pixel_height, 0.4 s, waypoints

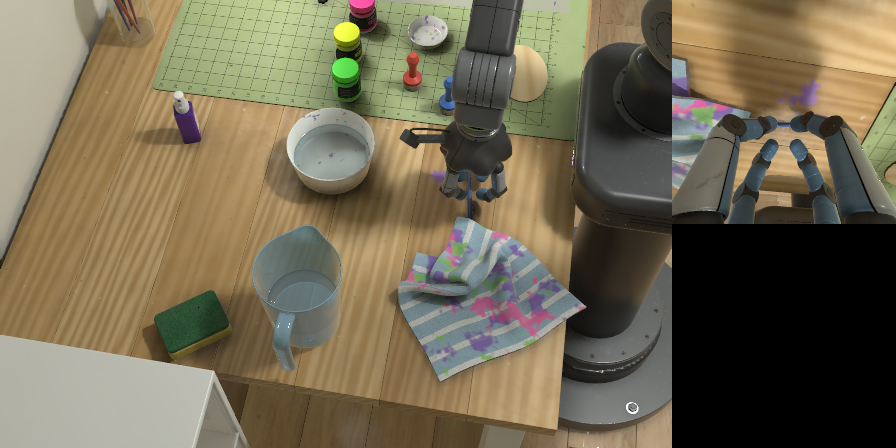R 137 1194 755, 0 100 0, 74 0 67, 27, tips 0 -22 147, 21 0 146, 0 21 147, -21 0 147. Camera 1226, -5 86 50, 100 6 0

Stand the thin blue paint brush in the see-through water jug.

R469189013500500500501t500500500i500500500m500500500r500500500
